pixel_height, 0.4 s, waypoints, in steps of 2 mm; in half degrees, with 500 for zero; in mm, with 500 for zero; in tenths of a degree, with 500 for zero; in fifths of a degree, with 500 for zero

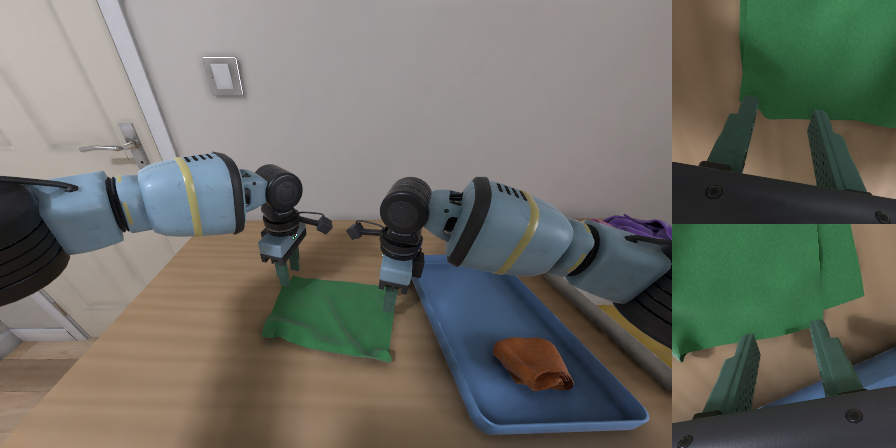R 109 365 307, 0 100 0, 29 0 96, 40. L -105 365 373, 0 100 -1, -29 -1 -96, 40. Base. Head 0 32. Camera 1177, 0 53 85, 100 0 0

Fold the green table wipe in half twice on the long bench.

R389296404500502500500 L289272405500499500500 B500500500
